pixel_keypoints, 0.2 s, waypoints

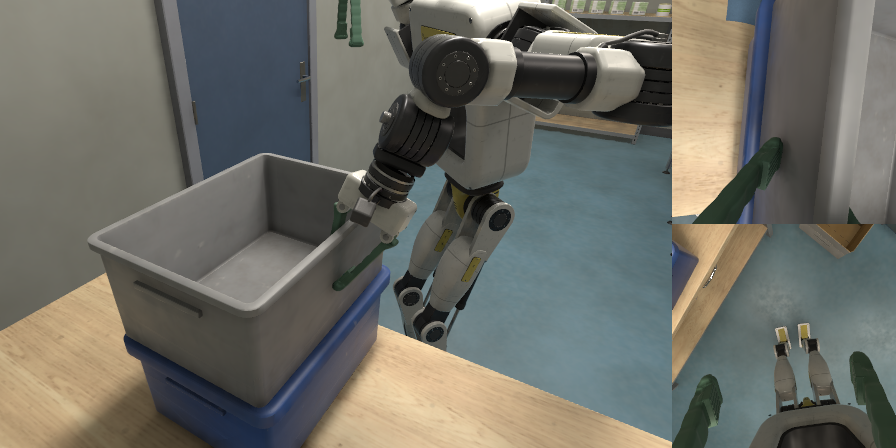R 30 -449 1072, -1 87 49, -24 -48 84, 124. L 1 81 675, -40 80 45, -78 -55 29, 4. Camera 680, 1 -87 -49

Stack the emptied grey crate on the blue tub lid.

R512142501520228501504216501 L533486502482561513516598497
